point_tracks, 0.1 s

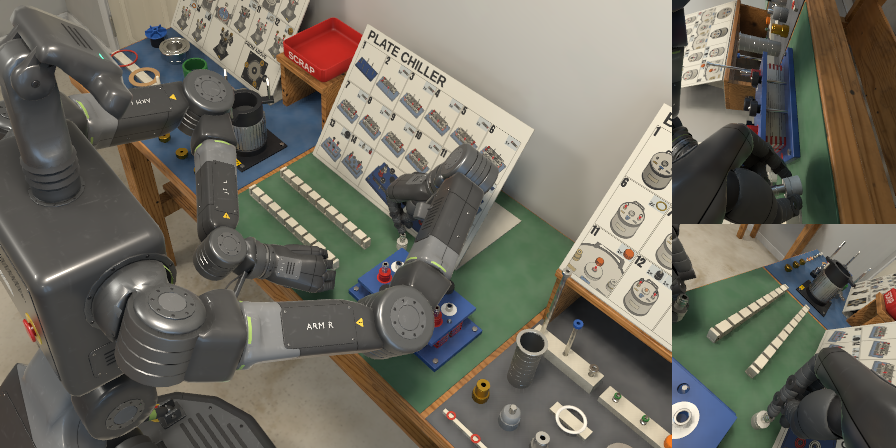R 125 3 1387, -1 66 75, -77 -48 42, 0, tips 15 60 116, 22 44 123, 5 41 120, -10 43 56, -22 42 51. L -27 99 1345, 35 9 93, -92 -18 36, 7, tips 16 -31 125, 16 -62 126, 7 -44 68, -10 -42 61, -22 -41 54. Base. Camera 1103, 0 -67 -75
0: (407.4, 178.8, 1.297)
1: (406.6, 227.1, 1.383)
2: (398.0, 221.9, 1.391)
3: (0.015, 0.060, 0.116)
4: (0.022, 0.044, 0.123)
5: (0.005, 0.041, 0.120)
6: (-0.010, 0.043, 0.056)
7: (-0.022, 0.042, 0.051)
10: (293.6, 276.3, 1.233)
11: (313.3, 276.4, 1.350)
12: (326.9, 279.5, 1.340)
13: (0.016, -0.031, 0.125)
14: (0.016, -0.062, 0.126)
15: (0.007, -0.044, 0.068)
16: (-0.010, -0.042, 0.061)
17: (-0.022, -0.041, 0.054)
base: (0.000, 0.000, 0.000)

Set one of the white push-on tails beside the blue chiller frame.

0: (407.2, 178.9, 1.297)
1: (406.5, 227.2, 1.383)
2: (397.9, 222.0, 1.391)
3: (0.017, 0.060, 0.116)
4: (0.021, 0.040, 0.121)
6: (-0.010, 0.042, 0.056)
7: (-0.021, 0.041, 0.051)
10: (292.6, 285.6, 1.231)
11: (316.7, 278.0, 1.346)
12: (326.5, 281.2, 1.338)
13: (0.016, -0.036, 0.123)
14: (0.016, -0.057, 0.124)
15: (0.007, -0.044, 0.067)
